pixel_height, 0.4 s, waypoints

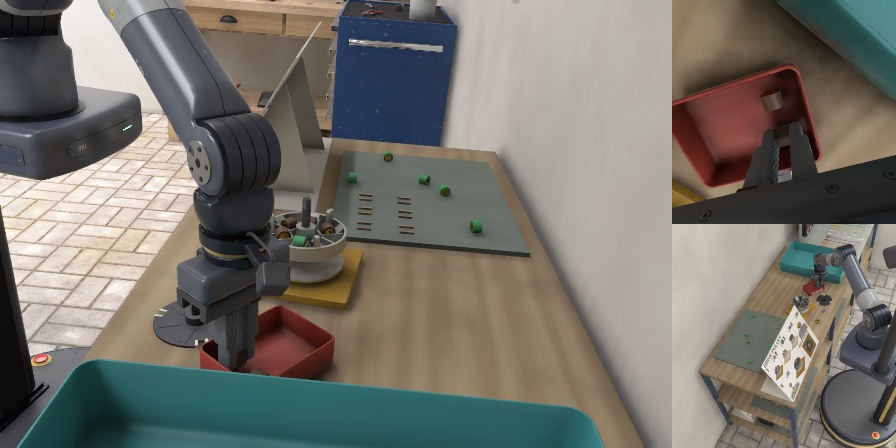R -80 414 523, 0 100 0, -67 0 -75, 14. Base. Camera 445, 3 44 90, 100 -7 0

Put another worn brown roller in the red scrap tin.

R236350031500500500515
